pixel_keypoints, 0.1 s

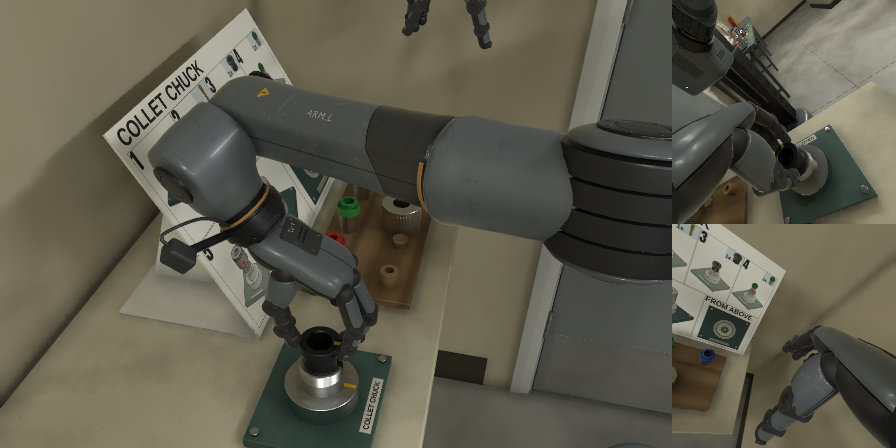R 164 -282 964, 1 81 59, -83 -32 46, 96, tips 17 -13 122, 29 106 124, 6 107 125, -18 107 121. L -18 117 670, 1 81 58, -99 -7 12, 35, tips 16 -22 123, 26 -73 124, 6 -74 124, -14 -43 56. Camera 588, -1 -81 -59

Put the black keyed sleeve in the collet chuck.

R617112500 L478537505462671503501677506t501484496i499511498m500509497r500500500
